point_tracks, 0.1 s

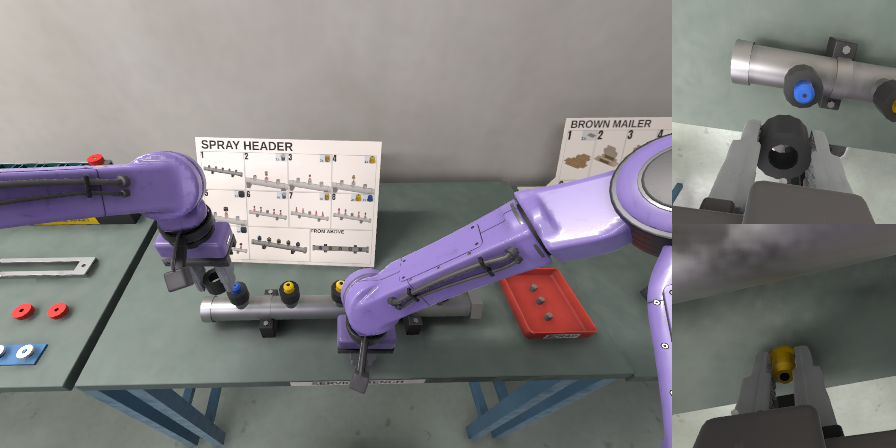R 50 257 595, 0 70 72, 100 0 0, 18. L -205 97 523, 0 70 72, 100 0 0, 36. Base. Head 0 46. Camera 624, 0 -70 -72
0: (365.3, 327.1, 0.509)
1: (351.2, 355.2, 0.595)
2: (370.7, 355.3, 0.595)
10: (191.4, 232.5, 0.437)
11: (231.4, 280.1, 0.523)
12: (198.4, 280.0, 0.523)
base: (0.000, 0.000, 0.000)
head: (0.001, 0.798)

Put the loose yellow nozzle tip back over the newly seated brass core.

0: (366.3, 320.7, 0.493)
1: (356.3, 350.4, 0.579)
2: (367.0, 350.5, 0.579)
10: (191.4, 232.4, 0.437)
11: (220.7, 280.1, 0.523)
12: (209.0, 280.0, 0.523)
